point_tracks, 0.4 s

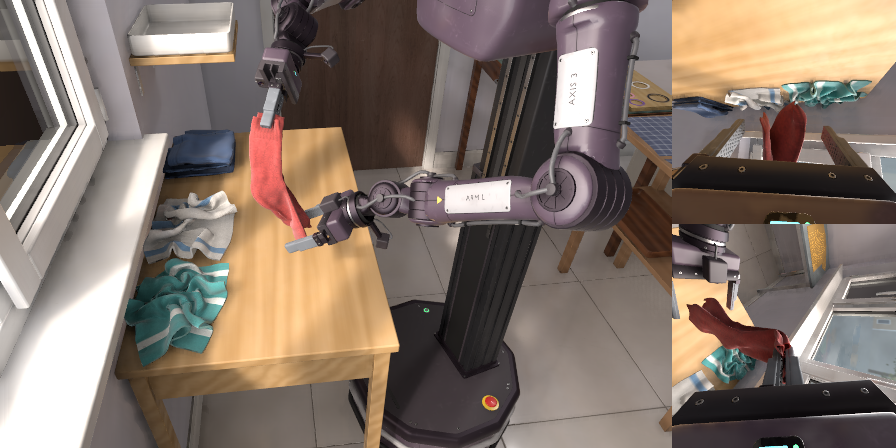R -123 -183 908, -22 94 -25, -15 -29 -95, 4. L -69 11 1023, -82 27 51, -28 59 -76, 105. Base. Camera 1577, 0 -77 -64
0: (283.7, 64.8, 0.938)
1: (269.1, 125.1, 0.920)
2: (265.5, 118.8, 0.897)
10: (349.8, 211.9, 0.961)
11: (290.3, 247.6, 0.975)
12: (310.7, 211.2, 1.070)
base: (0.000, 0.000, 0.000)

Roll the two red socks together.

0: (283.7, 64.8, 0.938)
1: (268.8, 124.6, 0.918)
2: (265.8, 119.3, 0.899)
10: (349.8, 212.0, 0.961)
11: (290.3, 247.6, 0.975)
12: (310.7, 211.3, 1.070)
